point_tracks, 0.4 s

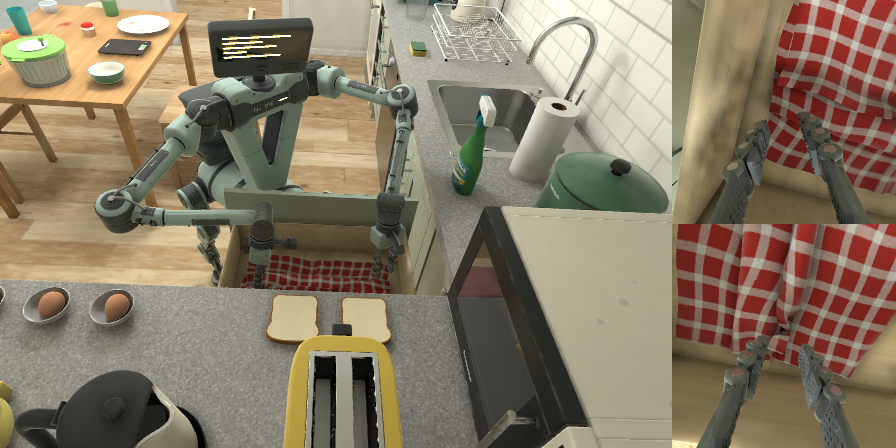R -219 155 1190, -17 70 70, -1 70 -71, 36. L 144 134 1247, 0 78 62, -87 31 -38, 36. Camera 1686, 6 -71 -70
0: (260.2, 249.6, 1.107)
1: (259.7, 269.4, 1.210)
2: (257.0, 285.1, 1.170)
10: (386.1, 237.3, 1.172)
11: (375.4, 271.1, 1.237)
12: (390.8, 264.6, 1.258)

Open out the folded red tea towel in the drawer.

0: (260.3, 249.6, 1.107)
1: (259.8, 269.3, 1.210)
2: (257.1, 285.1, 1.170)
10: (387.0, 239.4, 1.173)
11: (373.6, 271.0, 1.243)
12: (391.3, 268.5, 1.253)
